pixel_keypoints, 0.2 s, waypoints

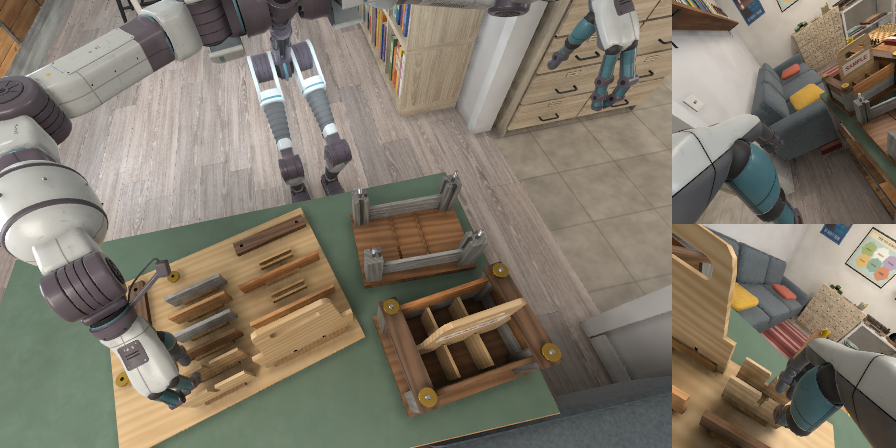R -292 284 628, 8 50 86, 43 76 -48, 18, tips 21 39 153, 33 77 154, 9 77 154. L 512 -304 684, 8 50 86, -34 -80 49, 119, tips 21 14 152, 30 -130 154, 6 -130 154. Camera 1523, -7 -50 -86

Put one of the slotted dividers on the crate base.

R323706537354706528357729534t500501500i500497500m500496500 L776198500
